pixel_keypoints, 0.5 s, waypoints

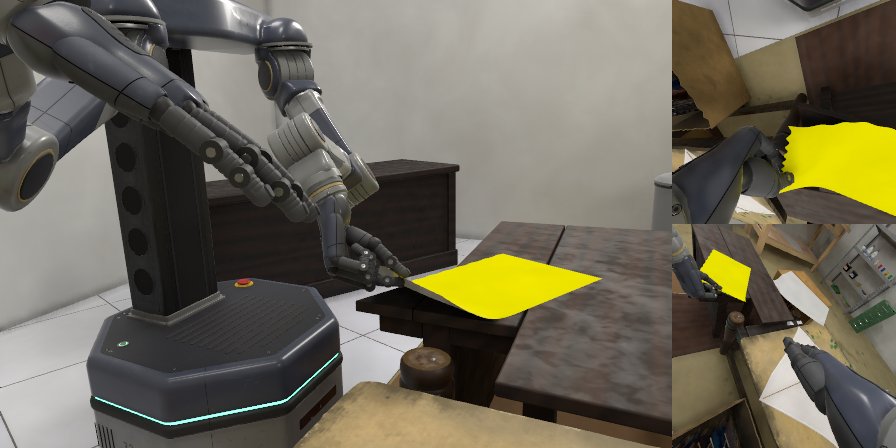R -126 2 340, -6 97 21, 99 4 10, 28, tips 56 104 74, 26 140 101, 5 153 102, -17 144 97, -40 123 85. L 83 71 684, 90 41 -18, 43 -89 13, 0, tips 14 -40 125, 16 -53 126, 6 -44 68, -10 -41 61, -21 -40 55. Camera 679, -5 -97 -22

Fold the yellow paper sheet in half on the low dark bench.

R312226500276501499355505500t500500500i500503496m500500500 L511440518582506514572525506t501493497i501505498m500500500r500500500l500501500
